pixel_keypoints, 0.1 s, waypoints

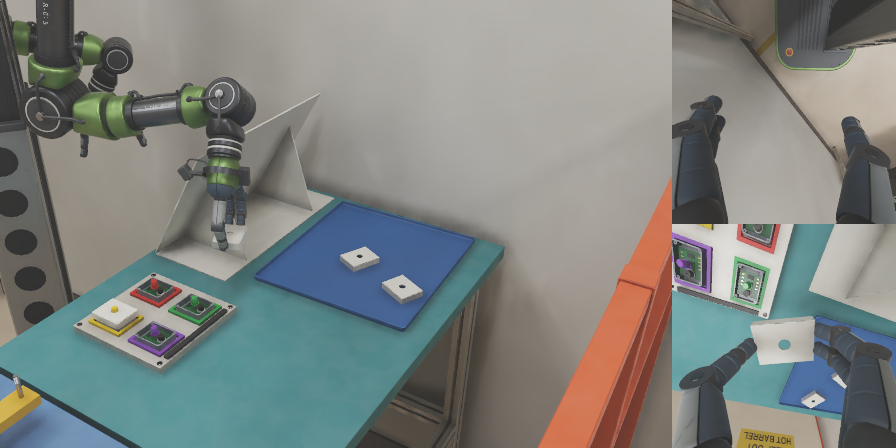R -197 14 1319, 0 86 51, 15 -51 85, 59, tips 0 -38 145, 12 38 147, -12 38 146. L -566 -199 1821, 11 84 53, -96 23 -15, 126, tips 0 75 145, 12 -74 147, -12 -74 147. Base. Camera 1695, 1 -86 -50

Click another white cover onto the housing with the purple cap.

R378437491372536498397514481t500522495i500481496m500481496 L265316500249391500307373500 B500500500
